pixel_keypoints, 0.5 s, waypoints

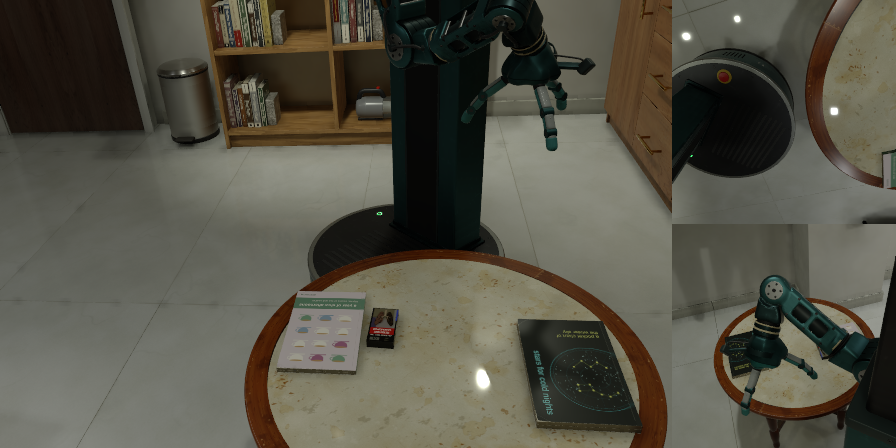R 352 -178 1123, 8 85 51, -79 37 -49, 148, tips 0 -109 135, 95 55 137, -95 55 137. Camera 1171, -7 -85 -52

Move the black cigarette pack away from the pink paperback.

R689271466717345465651389477t500517513i487493510m513493510
